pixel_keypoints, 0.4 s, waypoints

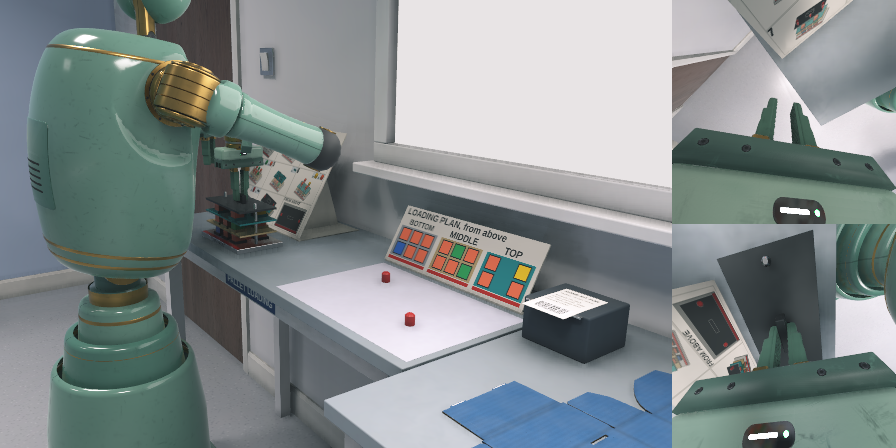R -238 -71 1557, 0 97 24, -82 14 -55, 11. L -380 -192 1878, 1 97 25, -26 25 -93, 20. Base. Camera 441, 0 -97 -25

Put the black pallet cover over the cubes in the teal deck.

R401386499412456503395459497 L371343500 B500500500
